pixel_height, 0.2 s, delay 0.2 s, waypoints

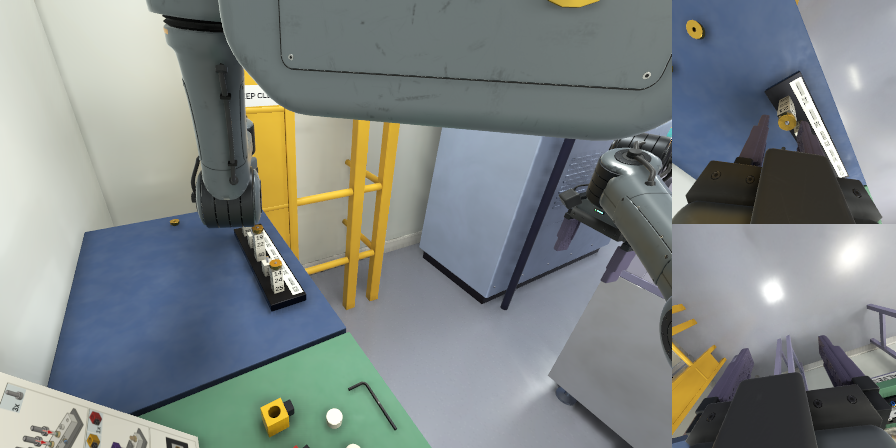R 498 360 517, 0 100 0, 27 0 -96, 94. L -252 405 826, 0 100 0, 98 0 -21, 42. Base. Camera 538, 2 50 87, 100 -3 0

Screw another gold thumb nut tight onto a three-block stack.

R584258177 L220189153499470500500 B500500500
